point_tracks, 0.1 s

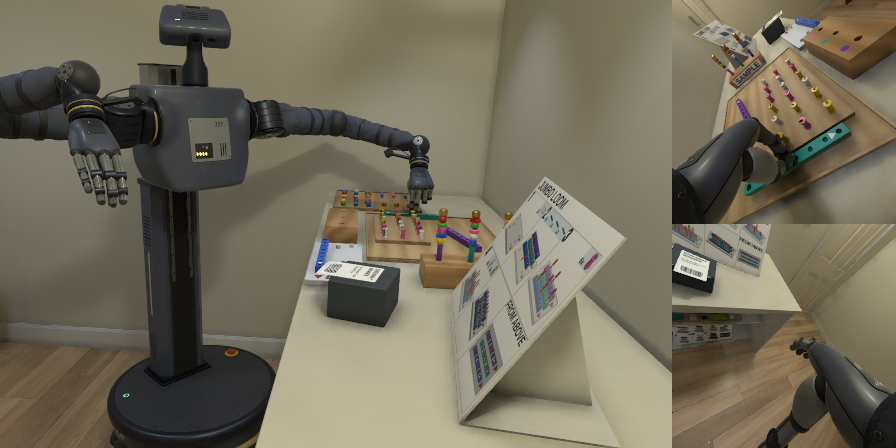R -404 -50 899, -4 96 26, 59 23 -78, 96, tips 15 -30 113, 21 123 113, 4 124 114, -13 124 110, -29 118 91. L 251 -47 1642, -5 96 26, 2 -26 97, 0, tips 15 -45 123, 21 -50 125, 8 -50 124, -10 -40 62, -21 -39 56. Base. Camera 410, 4 -96 -26
0: (102.5, 126.5, 0.868)
1: (100.3, 189.0, 0.944)
2: (115.8, 201.5, 0.854)
3: (0.015, -0.030, 0.113)
4: (0.021, 0.123, 0.113)
5: (0.004, 0.124, 0.114)
6: (-0.013, 0.124, 0.110)
7: (-0.029, 0.118, 0.091)
10: (415.6, 171.9, 1.611)
11: (411.9, 207.8, 1.651)
12: (412.7, 209.3, 1.632)
13: (0.015, -0.045, 0.123)
14: (0.021, -0.050, 0.125)
15: (0.008, -0.050, 0.124)
16: (-0.010, -0.040, 0.062)
17: (-0.021, -0.039, 0.056)
base: (0.000, 0.000, 0.000)

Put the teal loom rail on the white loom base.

0: (103.1, 126.4, 0.868)
1: (100.7, 188.9, 0.944)
2: (116.3, 201.5, 0.854)
3: (0.015, -0.030, 0.112)
5: (0.004, 0.123, 0.114)
6: (-0.013, 0.124, 0.111)
7: (-0.029, 0.120, 0.090)
10: (419.6, 173.0, 1.612)
11: (415.8, 208.9, 1.653)
12: (416.6, 210.3, 1.634)
13: (0.019, -0.074, 0.107)
14: (0.019, -0.034, 0.117)
15: (0.005, -0.038, 0.116)
16: (-0.010, -0.040, 0.060)
17: (-0.021, -0.039, 0.054)
